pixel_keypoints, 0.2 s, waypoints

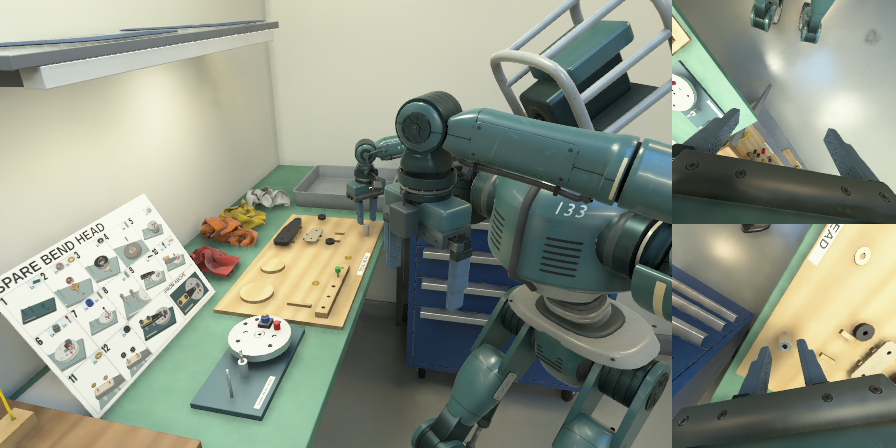R 92 -17 1405, 4 90 43, -85 25 -45, 34. L 114 72 619, 4 90 43, 53 35 -78, 110. Base. Camera 662, -4 -90 -43

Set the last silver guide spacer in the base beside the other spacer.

R529440504537493504522499504 L588454500
